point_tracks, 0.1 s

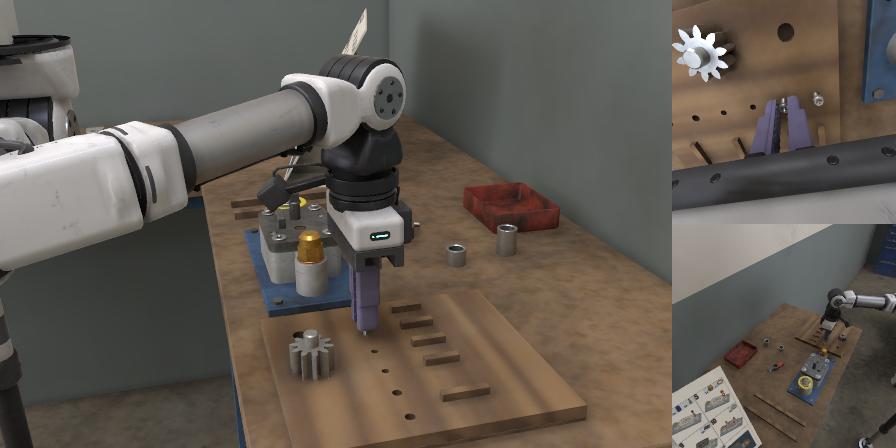R 29 91 718, 3 93 36, -24 -34 91, 10. Base. Camera 383, -3 -93 -36
0: (361.6, 200.7, 0.675)
1: (368.0, 319.3, 0.705)
2: (359.9, 305.8, 0.732)
base: (0.000, 0.000, 0.000)

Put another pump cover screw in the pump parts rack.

0: (361.6, 200.6, 0.675)
1: (370.2, 322.8, 0.698)
2: (358.0, 302.5, 0.738)
